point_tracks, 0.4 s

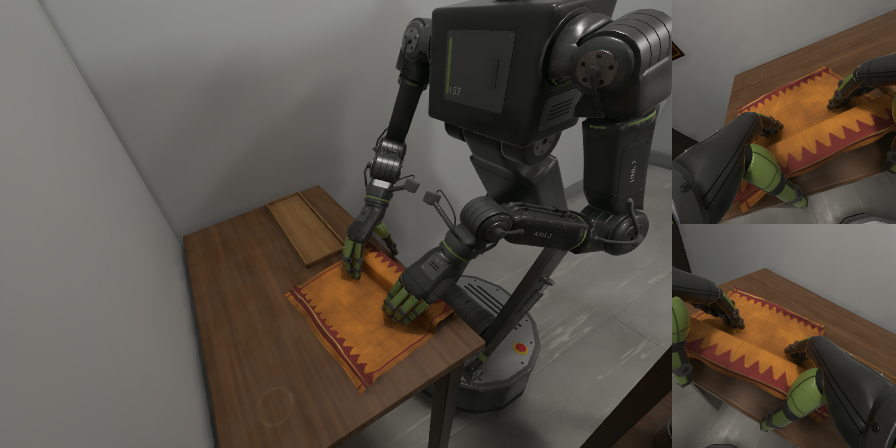R 95 92 747, 29 89 35, -83 42 -37, 96, tips 15 -12 123, 21 106 124, 4 107 125, -12 107 121, -28 104 102. L 154 147 659, -4 62 79, 83 -42 37, 96, tips 15 13 123, 21 -106 124, 4 -107 125, -12 -107 121, -28 -103 103. Base. Camera 549, -14 -79 -60
0: (361.4, 216.2, 0.706)
1: (393.1, 250.4, 0.769)
2: (355.2, 273.0, 0.726)
3: (0.015, -0.012, 0.123)
4: (0.021, 0.106, 0.124)
5: (0.004, 0.107, 0.125)
6: (-0.012, 0.107, 0.121)
7: (-0.028, 0.104, 0.102)
10: (422.9, 263.6, 0.565)
11: (427.9, 279.5, 0.681)
12: (387.1, 307.3, 0.638)
13: (0.015, 0.013, 0.123)
14: (0.021, -0.106, 0.124)
15: (0.004, -0.107, 0.125)
16: (-0.012, -0.107, 0.121)
17: (-0.028, -0.103, 0.103)
base: (0.000, 0.000, 0.000)

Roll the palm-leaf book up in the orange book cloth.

0: (360.5, 214.7, 0.702)
1: (393.4, 248.6, 0.764)
2: (355.1, 271.7, 0.723)
3: (0.015, -0.012, 0.124)
5: (0.004, 0.106, 0.125)
6: (-0.013, 0.104, 0.122)
7: (-0.028, 0.105, 0.102)
10: (423.1, 261.6, 0.562)
11: (428.3, 277.5, 0.678)
12: (387.4, 305.6, 0.635)
16: (-0.013, -0.104, 0.122)
17: (-0.028, -0.105, 0.102)
